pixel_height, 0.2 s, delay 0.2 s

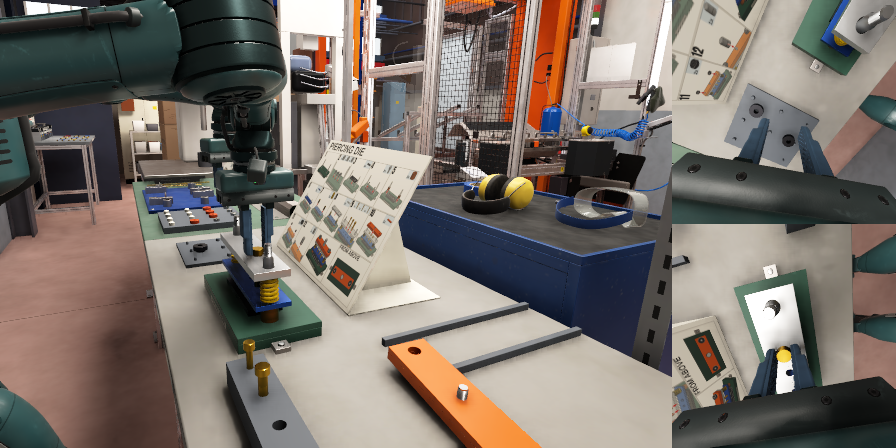R -123 210 658, 0 100 1, -90 1 -44, 19. L -225 180 924, 0 100 0, -75 0 -66, 40. Base. Camera 337, 0 25 97, 100 -1 0

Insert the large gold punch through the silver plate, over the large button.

R256247123500500500512 L231193157 B500500500
